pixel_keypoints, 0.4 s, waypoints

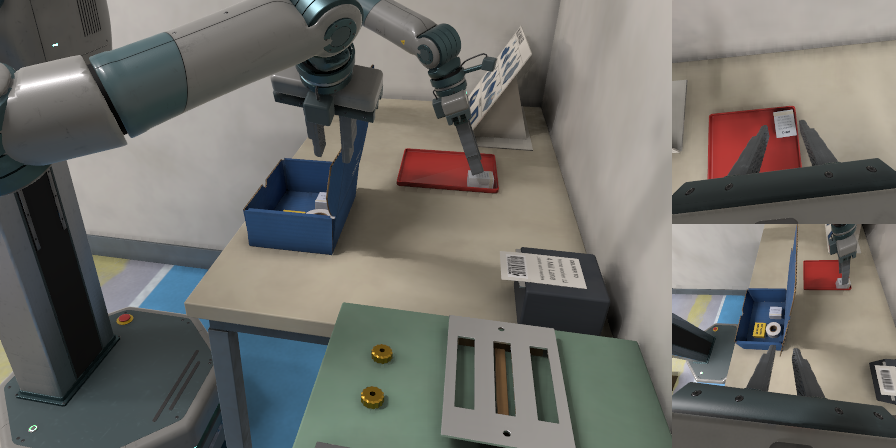R -3 -109 799, 5 42 91, 96 24 -16, 31. L 300 -133 1177, 39 83 40, -16 49 -86, 57. Base. Camera 1313, -1 -87 -50

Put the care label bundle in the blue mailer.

R492310500 L626350511643436510640414510 B500500500
